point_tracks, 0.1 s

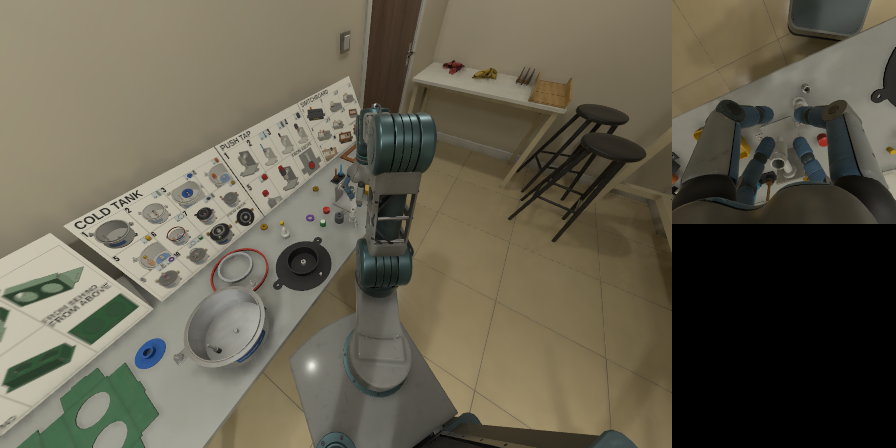R 91 -101 827, 0 64 77, -98 -17 14, 45, tips 0 -32 158, 31 0 158, 0 32 158, -31 0 158. Base. Camera 679, 0 -64 -77
0: (362.9, 168.8, 0.734)
1: (368.5, 196.9, 0.822)
2: (351.1, 194.3, 0.831)
3: (0.000, -0.032, 0.158)
4: (0.031, 0.000, 0.158)
5: (0.000, 0.032, 0.158)
6: (-0.031, 0.000, 0.158)
base: (0.000, 0.000, 0.000)

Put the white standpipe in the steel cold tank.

0: (357.5, 172.2, 0.727)
1: (363.2, 201.8, 0.810)
2: (346.8, 196.2, 0.829)
4: (0.032, 0.000, 0.158)
6: (-0.032, 0.000, 0.158)
